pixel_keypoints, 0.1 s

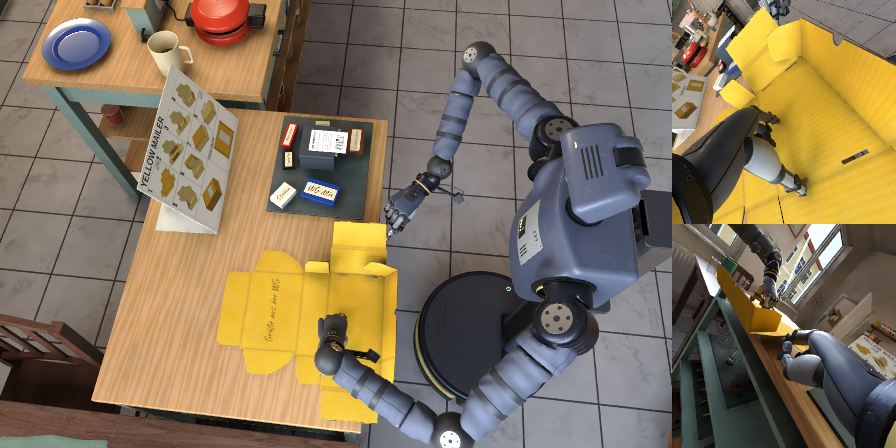R 170 16 1551, -37 69 62, -62 31 -72, 0, tips 33 78 94, 29 107 122, 5 40 64, -10 38 59, -21 38 55. L 10 308 1438, 1 45 89, -6 89 -45, 73, tips 15 12 123, 14 -108 123, 6 -43 74, -9 -40 66, -21 -39 60. Base. Camera 2304, -3 -43 -90

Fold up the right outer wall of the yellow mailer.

R567463477553508479551512478t500500501i499505498m500499501r500500500l499499500 L502647508503691507504646506t501500500i502503501m500500499l500500499 B500500500
